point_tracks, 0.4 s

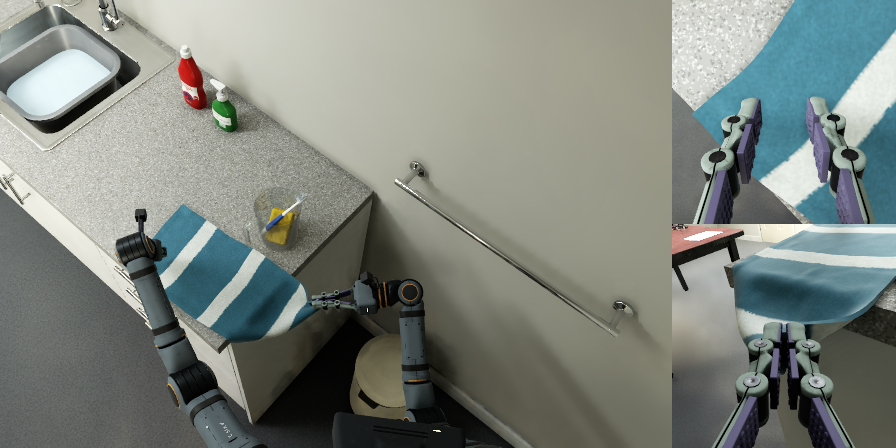R -43 196 1608, -99 11 6, -5 -77 63, 2. L -464 75 1614, -11 8 99, 99 -9 12, 34. Camera 1505, 5 -51 -86
0: (365.4, 295.9, 1.601)
1: (318.2, 304.7, 1.601)
2: (317.9, 297.1, 1.615)
10: (142.7, 250.5, 1.495)
11: (162.5, 251.5, 1.617)
12: (140.8, 253.6, 1.611)

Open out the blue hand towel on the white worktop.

0: (365.3, 296.2, 1.602)
1: (318.1, 304.4, 1.603)
2: (317.8, 297.7, 1.616)
10: (145.5, 257.1, 1.522)
11: (165.1, 257.3, 1.644)
12: (143.9, 259.5, 1.638)
